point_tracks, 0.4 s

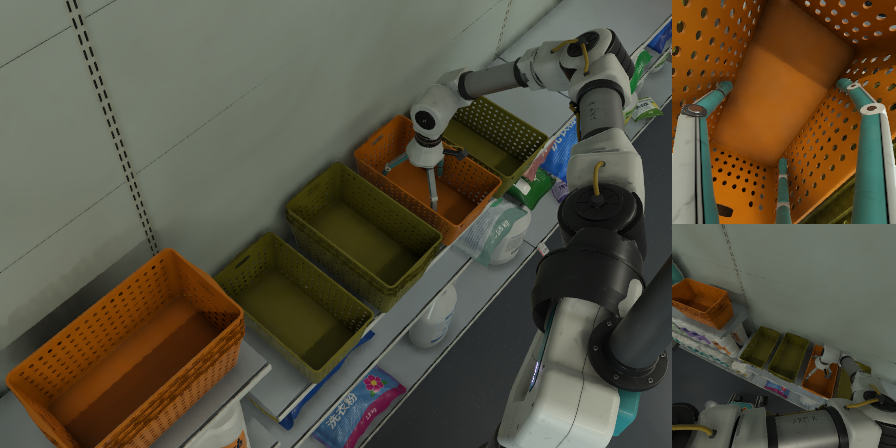R 193 -71 1735, -3 57 82, -67 60 -44, 174, tips 0 -92 201, 83 45 200, -82 45 200. Base. Camera 1443, 2 -57 -82
0: (422.0, 161.4, 1.636)
1: (440.0, 170.3, 1.777)
2: (389.8, 217.6, 1.692)
3: (0.000, -0.092, 0.201)
4: (0.083, 0.045, 0.200)
5: (-0.082, 0.045, 0.200)
base: (0.000, 0.000, 0.000)

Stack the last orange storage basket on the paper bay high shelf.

0: (428.7, 136.4, 1.561)
1: (447.2, 147.6, 1.703)
2: (394.8, 196.2, 1.617)
3: (0.000, -0.111, 0.193)
4: (0.088, 0.057, 0.196)
5: (-0.088, 0.058, 0.196)
